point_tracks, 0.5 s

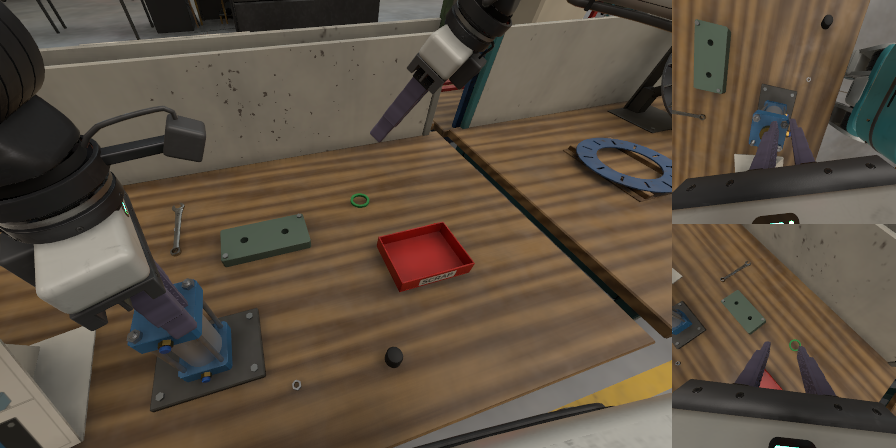R 89 -171 476, -42 38 83, 55 -62 56, 50. L -177 101 309, 0 67 74, 61 59 -53, 21. Base. Camera 499, 0 -67 -74
0: (437.1, 64.0, 0.377)
1: (377.2, 132.5, 0.456)
2: (395.3, 115.4, 0.496)
10: (111.7, 248.3, 0.220)
11: (181.8, 327.8, 0.298)
12: (170.6, 299.8, 0.320)
base: (0.000, 0.000, 0.000)

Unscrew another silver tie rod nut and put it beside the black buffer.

0: (437.2, 64.2, 0.377)
1: (377.3, 132.7, 0.456)
2: (395.4, 115.6, 0.496)
10: (117.9, 255.4, 0.226)
11: (175.9, 326.0, 0.308)
12: (182.0, 309.0, 0.322)
